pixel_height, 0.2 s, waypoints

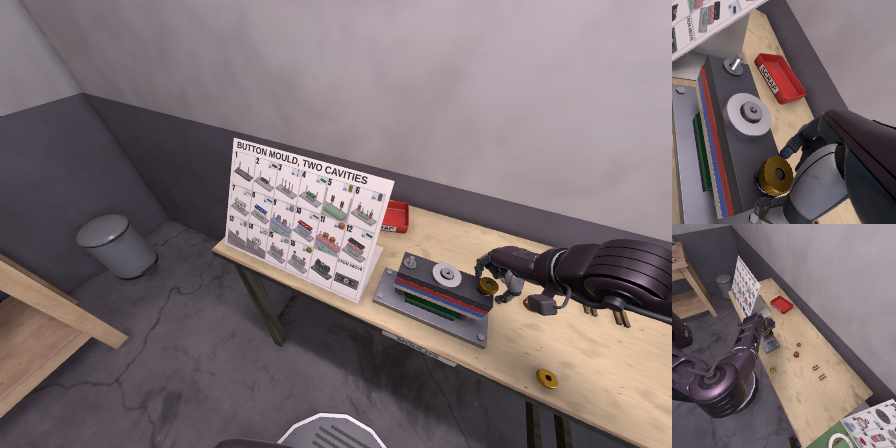R 286 411 237, 0 100 0, -25 0 97, 28, tips 13 12 104, 13 67 106, 5 37 62, -8 34 55, -18 33 50. Base. Camera 564, 0 72 69, 100 0 0

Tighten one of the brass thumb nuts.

R489283153501493500494t500505500i500495500m500500499r500500500l500500499 B500500500
